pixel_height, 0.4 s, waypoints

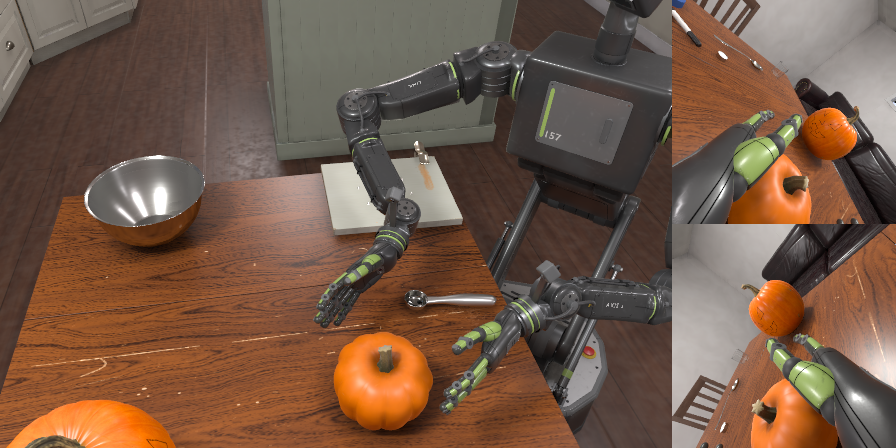R 72 760 663, 23 11 -97, -97 16 -21, 44, tips 69 88 86, 34 141 99, 6 152 105, -22 143 100, -49 120 87. L 161 751 583, -98 11 16, 14 -17 98, 44, tips 69 -88 86, 33 -141 99, 6 -152 104, -22 -143 100, -48 -118 89. Camera 904, 0 65 76, 100 0 0

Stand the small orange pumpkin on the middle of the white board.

R377311138502501498499t499500501m500500500r500500500l500500500 L434341152501499501501t500500500i500500500m500500500r500500500l500498497
